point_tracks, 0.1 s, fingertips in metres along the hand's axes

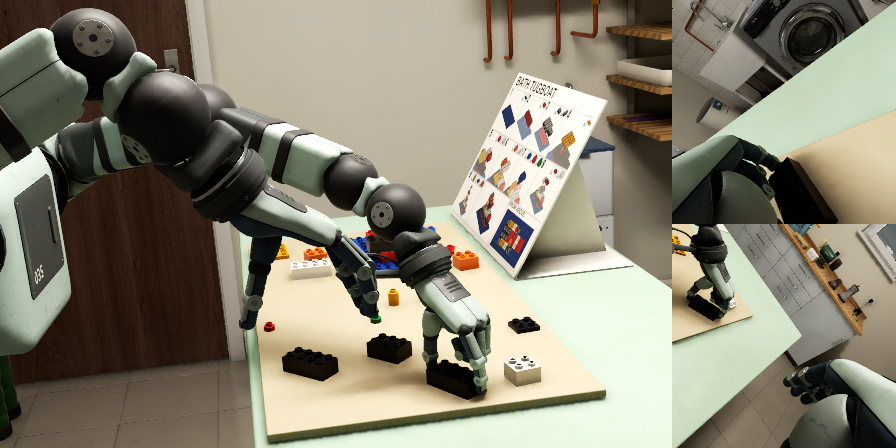R -25 72 784, 8 96 27, 97 -14 20, 81, tips 13 -10 103, 18 89 104, 3 89 105, -11 90 102. L 138 174 1064, 8 96 28, -65 -16 75, 42, tips 13 -2 105, 13 -77 106, 5 -37 62, -8 -34 55. Base. Camera 490, -8 -96 -27
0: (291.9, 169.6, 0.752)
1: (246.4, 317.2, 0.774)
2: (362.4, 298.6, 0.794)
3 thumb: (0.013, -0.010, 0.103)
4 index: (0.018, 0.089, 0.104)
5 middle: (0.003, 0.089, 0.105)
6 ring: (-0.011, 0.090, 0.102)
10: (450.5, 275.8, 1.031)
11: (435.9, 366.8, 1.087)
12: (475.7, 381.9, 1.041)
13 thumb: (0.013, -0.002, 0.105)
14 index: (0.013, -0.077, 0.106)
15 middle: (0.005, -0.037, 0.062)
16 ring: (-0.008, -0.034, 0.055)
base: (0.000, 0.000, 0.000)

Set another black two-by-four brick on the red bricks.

0: (291.8, 169.7, 0.752)
1: (246.3, 317.3, 0.774)
2: (362.4, 298.7, 0.794)
10: (450.5, 275.8, 1.031)
11: (441.2, 368.8, 1.081)
12: (469.9, 379.7, 1.048)
13 thumb: (0.014, -0.021, 0.104)
14 index: (0.014, -0.058, 0.105)
15 middle: (0.005, -0.037, 0.059)
16 ring: (-0.008, -0.034, 0.053)
